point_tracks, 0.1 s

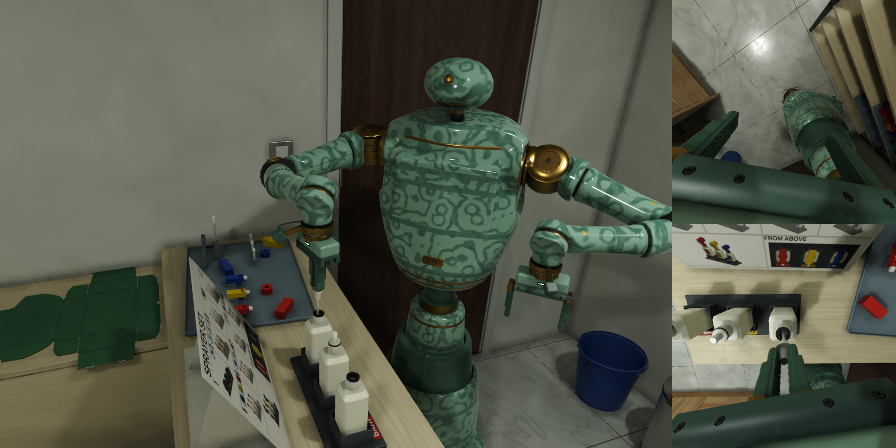R -42 133 1125, -1 90 43, -53 -37 76, 11. L 473 223 1197, -1 90 43, -91 -19 38, 110. Base. Camera 1694, 1 -91 -42
0: (316.3, 234.3, 1.074)
1: (320.0, 285.2, 1.114)
2: (313.1, 278.9, 1.137)
10: (542.4, 272.9, 1.146)
11: (504.8, 309.2, 1.222)
12: (562.2, 323.5, 1.173)
base: (0.000, 0.000, 0.000)

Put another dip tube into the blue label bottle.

0: (316.0, 246.3, 1.087)
1: (318.4, 295.3, 1.130)
2: (313.8, 291.0, 1.146)
10: (542.5, 272.8, 1.147)
11: (504.8, 309.1, 1.222)
12: (562.2, 323.4, 1.173)
